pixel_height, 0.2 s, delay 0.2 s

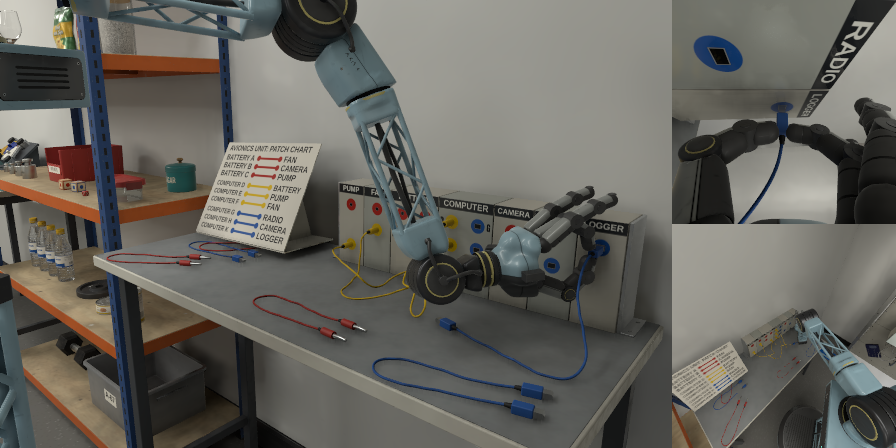R 433 262 859, 98 -11 13, -11 -99 -4, 7, tips 0 -18 158, 30 94 177, 0 12 159, -30 94 177. Base. Camera 412, 0 24 97, 100 1 0

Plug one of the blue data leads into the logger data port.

R592250150496482501493t500520487i500500500m500469478r500499500 B500500500
